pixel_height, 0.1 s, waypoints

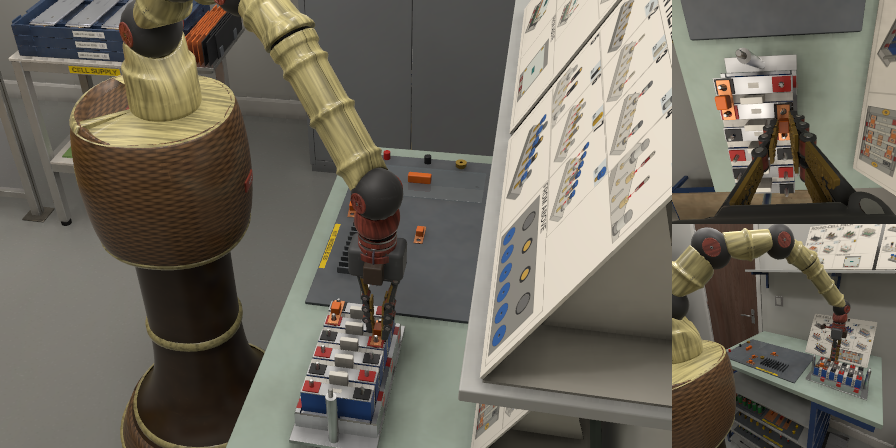R 30 1017 1076, -1 100 0, 97 1 -22, 15. Base. Camera 1136, -3 59 80, 100 4 0

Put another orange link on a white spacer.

R377322117500499500508 B500499500
